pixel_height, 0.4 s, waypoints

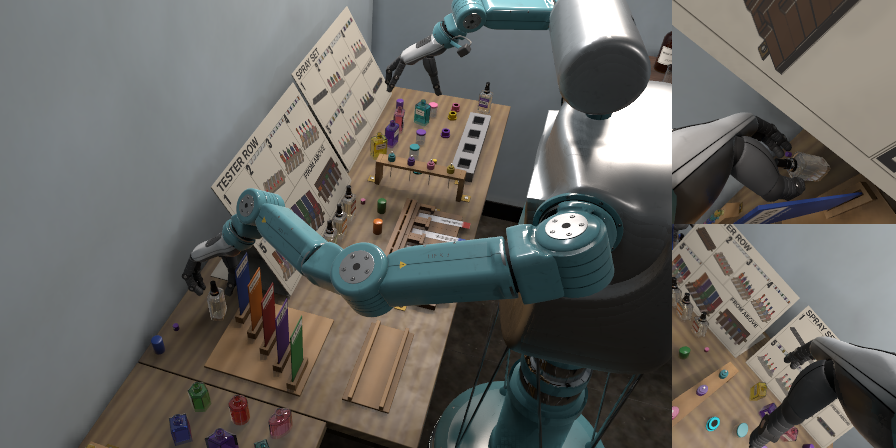R 186 792 1362, 0 100 0, -98 0 19, 96, tips 15 -12 123, 21 106 124, 4 106 125. L -249 950 856, -3 97 -26, 99 0 -14, 42, tips 15 -18 124, 24 -75 126, 6 -75 125. Base. Camera 1030, 0 67 74, 100 0 0

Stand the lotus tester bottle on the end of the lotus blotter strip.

R413088238t500500500 L214295057500500501501t500500500i500500500m501500500
